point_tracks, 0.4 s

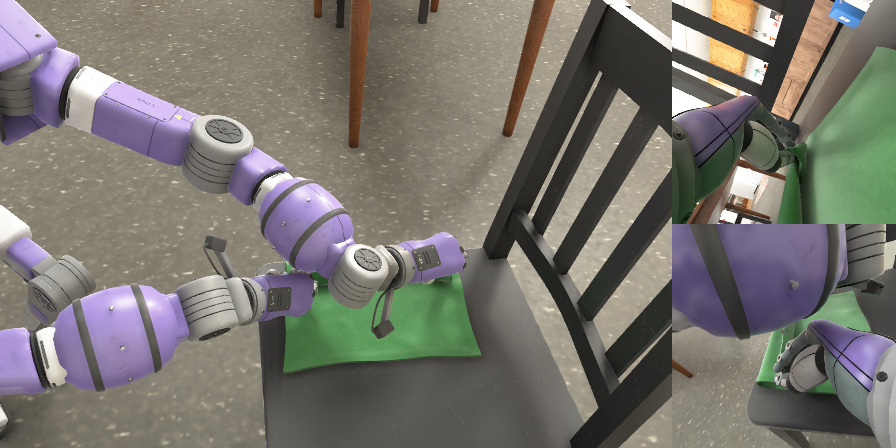R -77 88 943, -8 -6 100, 99 6 8, 0, tips 16 41 123, 24 54 125, 7 55 124, -10 43 56. L 182 69 966, 27 10 96, -91 35 22, 0, tips 14 -37 124, 24 -52 125, 7 -53 125, -10 -43 55. Camera 1221, 2 -71 -70
0: (287.7, 289.7, 0.823)
1: (281.7, 276.6, 0.942)
2: (294.0, 277.3, 0.944)
3: (0.016, 0.041, 0.123)
4: (0.024, 0.054, 0.125)
5: (0.007, 0.055, 0.124)
6: (-0.010, 0.043, 0.056)
10: (436.9, 262.2, 0.851)
11: (438.1, 266.4, 0.968)
12: (449.6, 262.3, 0.964)
13: (0.014, -0.037, 0.124)
14: (0.024, -0.052, 0.125)
15: (0.007, -0.053, 0.125)
16: (-0.010, -0.043, 0.055)

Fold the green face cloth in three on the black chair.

0: (281.3, 294.1, 0.823)
1: (272.9, 280.4, 0.941)
2: (291.5, 281.3, 0.943)
3: (0.015, 0.034, 0.124)
4: (0.024, 0.059, 0.125)
5: (0.007, 0.059, 0.125)
6: (-0.010, 0.041, 0.065)
10: (442.9, 266.3, 0.854)
11: (441.2, 271.3, 0.972)
12: (458.1, 265.3, 0.966)
13: (0.015, -0.034, 0.124)
14: (0.024, -0.060, 0.125)
15: (0.006, -0.060, 0.125)
16: (-0.010, -0.040, 0.065)
